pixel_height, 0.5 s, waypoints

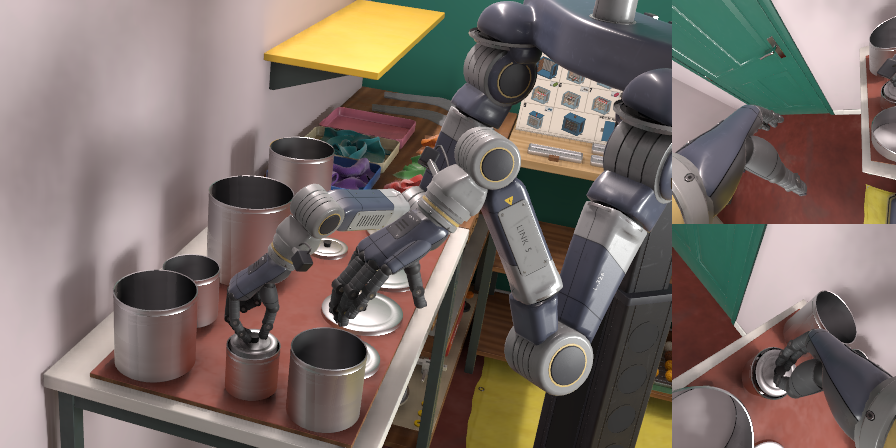R -61 793 1254, 13 99 -3, -99 13 -6, 11, tips 15 35 124, 23 60 125, 6 60 125, -10 43 55, -22 42 50. L 111 573 998, 0 100 0, 94 0 33, 96, tips 15 12 123, 21 -106 124, 4 -106 125, -13 -107 122, -28 -104 102. Base. Camera 910, 4 42 91, 100 -9 0

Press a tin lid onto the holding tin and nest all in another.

R254341099500500500489t501513496i499493497m500493497r500500500l500500500 L378303338500500500500 B500500500
